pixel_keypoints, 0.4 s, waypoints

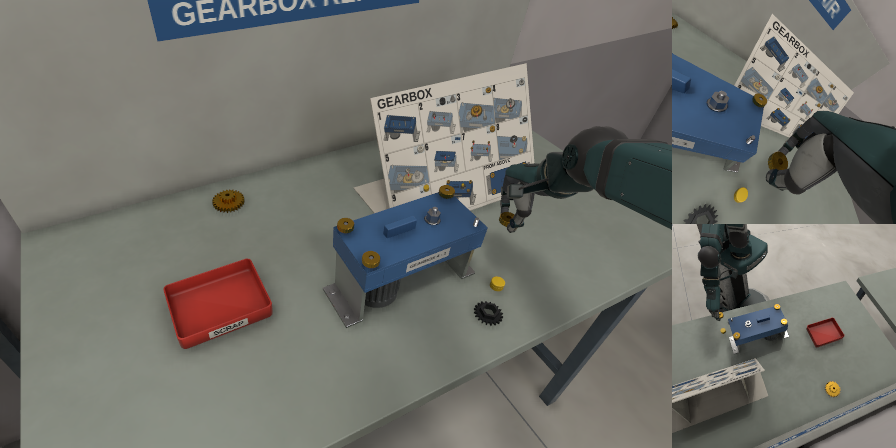R 303 -12 782, -3 72 69, -3 -69 72, 14, tips 15 26 124, 15 66 126, 7 45 63. Base. Camera 699, 3 -73 -69

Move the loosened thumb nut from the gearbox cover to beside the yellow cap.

R718480586695556585692545570t501508499i501492498m500500500 B500500500
